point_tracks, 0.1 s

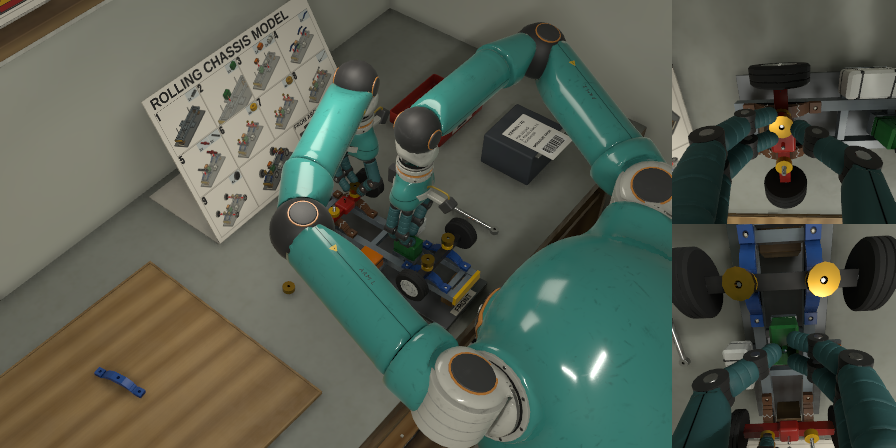R 126 14 1611, 1 67 74, -62 59 -52, 4, tips 0 -11 145, 12 11 147, -12 10 146. L 35 -70 1680, 1 67 74, 73 51 -47, 11, tips 0 15 145, 12 -14 146, -12 -12 145. Base. Camera 1315, -1 -67 -74
0: (412.4, 181.7, 1.522)
1: (412.6, 226.8, 1.617)
2: (404.4, 235.2, 1.605)
3: (0.000, -0.011, 0.145)
4: (0.012, 0.011, 0.147)
5: (-0.012, 0.010, 0.146)
10: (354.9, 134.1, 1.591)
11: (360.9, 188.0, 1.673)
12: (348.2, 179.7, 1.687)
13: (0.000, 0.015, 0.145)
14: (0.012, -0.014, 0.146)
15: (-0.012, -0.012, 0.145)
base: (0.000, 0.000, 0.000)

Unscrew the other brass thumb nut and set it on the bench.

0: (412.2, 186.3, 1.532)
1: (414.0, 229.7, 1.629)
2: (403.2, 240.8, 1.612)
3: (0.000, -0.016, 0.148)
4: (0.012, 0.016, 0.149)
5: (-0.012, 0.010, 0.147)
10: (355.0, 133.0, 1.593)
11: (360.2, 183.8, 1.680)
12: (349.1, 181.8, 1.684)
13: (0.000, -0.014, 0.128)
14: (0.012, 0.010, 0.135)
15: (-0.012, 0.007, 0.136)
